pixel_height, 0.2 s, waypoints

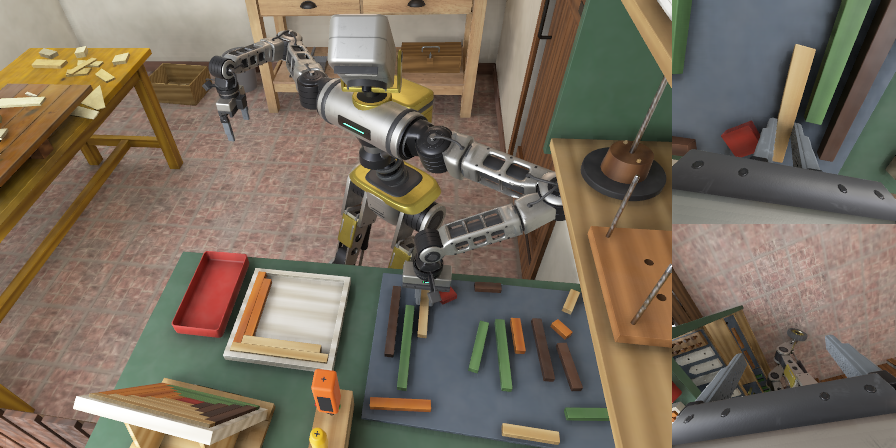R -393 874 1299, 0 100 0, 27 0 96, 110. L 140 1017 687, 0 100 0, -98 0 19, 21. Base. Camera 1049, -6 72 69, 100 8 0

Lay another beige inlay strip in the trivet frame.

R238125175 L424296045500500500491
